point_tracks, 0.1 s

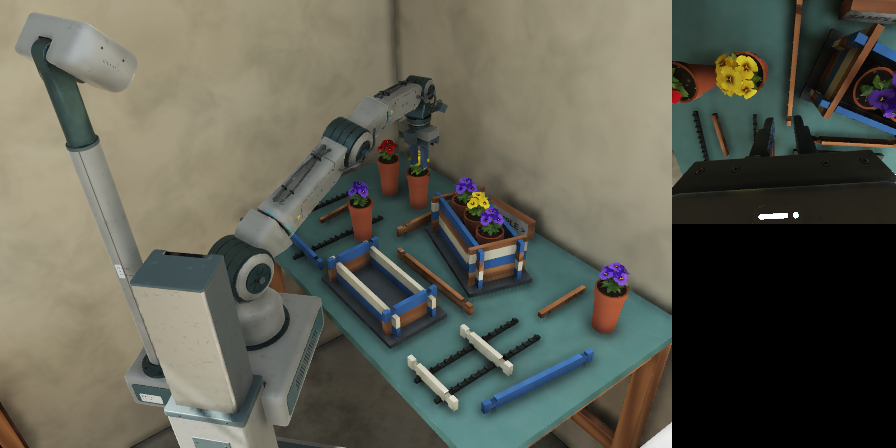R 240 -178 1787, 9 81 58, 66 39 -64, 25. Base. Camera 1913, -9 -81 -59
0: (417.7, 123.7, 1.717)
1: (412.3, 158.7, 1.801)
2: (424.0, 163.8, 1.772)
base: (0.000, 0.000, 0.000)

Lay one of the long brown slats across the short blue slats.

0: (417.8, 123.7, 1.717)
1: (412.4, 158.6, 1.801)
2: (424.0, 163.8, 1.772)
base: (0.009, 0.000, -0.007)
